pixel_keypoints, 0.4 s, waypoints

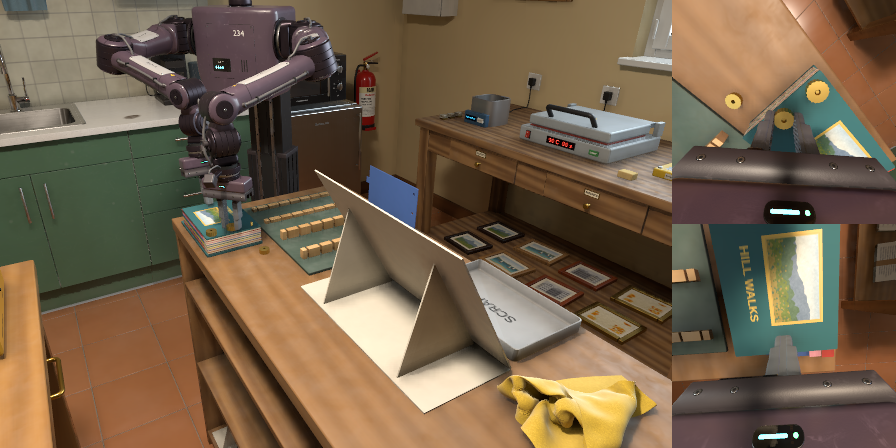R -350 -67 1378, 9 95 29, -86 22 -46, 0. L -257 -1 1239, 1 90 43, -96 -12 27, 24. Base. Camera 603, 0 -90 -43

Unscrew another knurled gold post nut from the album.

R365397500377460501368463498 L391430499383500490407496509 B500500500
